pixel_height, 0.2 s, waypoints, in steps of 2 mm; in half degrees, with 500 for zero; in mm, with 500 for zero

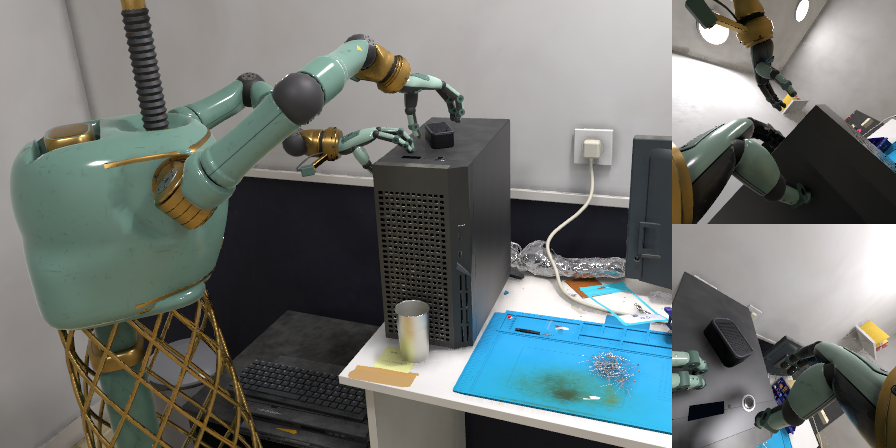R 145 339 1261, 23 97 8, 92 -24 32, 62, tips 13 2 104, 18 77 105, 3 77 105. L 74 426 1329, 73 66 -17, -64 75 15, 63, tips 12 -3 104, 18 -79 105, 3 -79 105. Camera 1520, -4 38 93, 100 9 0

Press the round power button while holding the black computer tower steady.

R436123590500500500501t500499500i500500500m500500500 L396164545500500501485t501496500i500505500m500505500
